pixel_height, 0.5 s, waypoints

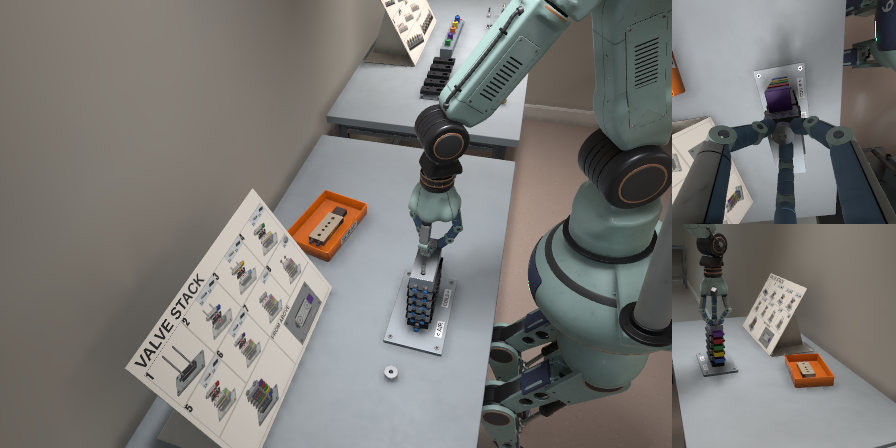R 145 708 687, 0 100 0, 52 -1 -85, 21, tips 0 -19 146, 16 8 146, -14 11 146. Base. Camera 887, -4 68 73, 100 6 0

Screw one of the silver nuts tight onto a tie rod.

R430241180501592500485t500525485i467484476m528477476 B500500500
